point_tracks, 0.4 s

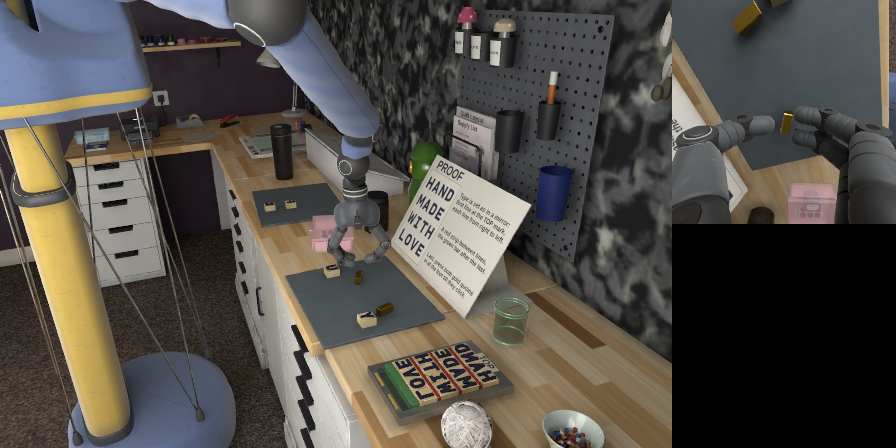R 61 98 1332, 8 91 41, -100 5 8, 21, tips 0 -23 159, 15 21 160, -15 21 160. Base. Camera 1460, -4 -91 -41
0: (356.1, 218.3, 1.283)
1: (367.0, 261.1, 1.330)
2: (350.8, 261.8, 1.333)
3: (0.000, -0.023, 0.159)
4: (0.015, 0.021, 0.160)
5: (-0.015, 0.021, 0.160)
base: (0.000, 0.000, 0.000)

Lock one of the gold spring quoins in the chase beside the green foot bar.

0: (355.7, 223.2, 1.319)
1: (364.8, 265.2, 1.365)
2: (349.1, 265.0, 1.370)
4: (0.015, 0.021, 0.161)
5: (-0.015, 0.021, 0.161)
